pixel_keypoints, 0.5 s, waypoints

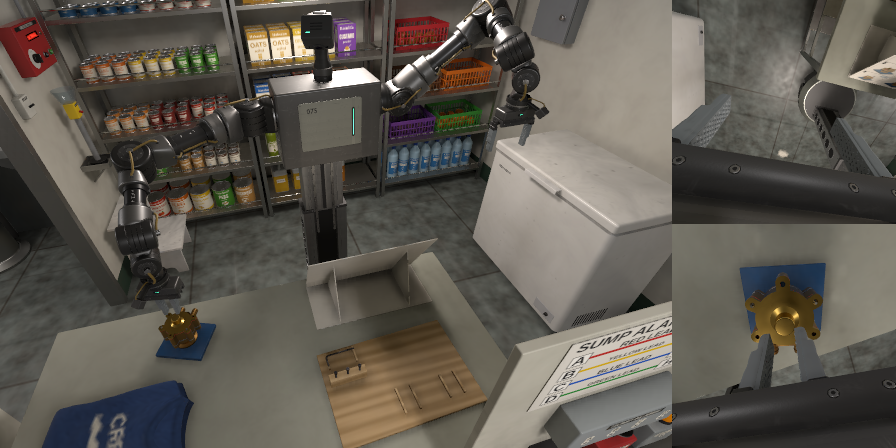R -494 257 1067, 3 78 63, -100 7 -3, 24. L 548 -257 1146, 4 78 63, -96 20 -19, 110. Base. Camera 1023, -4 -78 -63

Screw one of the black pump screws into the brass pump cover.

R323584499344621504328628495 L678325500 B500500500
